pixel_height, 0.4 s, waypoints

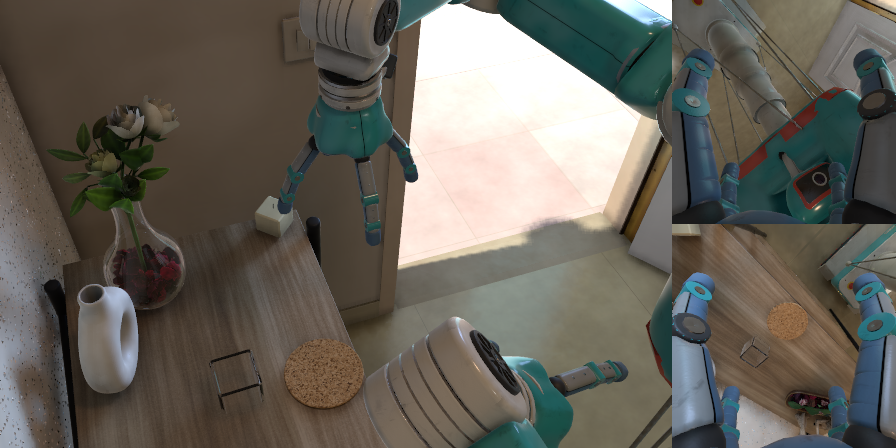R 13 531 552, 1 100 0, 32 0 -95, 126, tips 0 -73 123, 72 0 123, 0 72 123, -72 0 123. L 163 524 272, 49 80 34, -44 -11 89, 126, tips 0 73 123, 73 0 123, 0 -73 123, -73 0 123. Camera 774, 0 73 69, 100 0 0

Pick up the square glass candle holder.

R302237209500499501482t500512500i488500500m500488500r512500500 L554370281528488440498t500493500i493500500m500507500r507500500
